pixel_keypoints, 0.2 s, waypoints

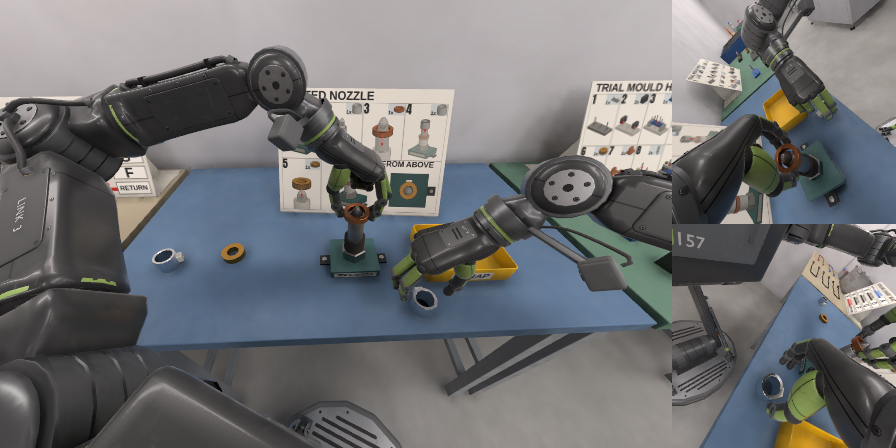R 152 111 378, 0 73 68, -100 1 0, 60, tips 15 9 124, 24 84 125, 6 84 125, -10 41 63, -21 39 58. L 36 -23 395, 0 73 68, -100 0 0, 38, tips 15 -20 124, 24 -73 125, 6 -73 125, -10 -40 61, -21 -40 55. Base. Head 22 43. Camera 1254, 0 -73 -68

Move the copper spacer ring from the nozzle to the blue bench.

R613486438612570453560571452t500500500i500500500m500501500r500500501l500500500 L524345432505456446532456447t502478495i499513498m500511497r500499497l500500498 B500500500
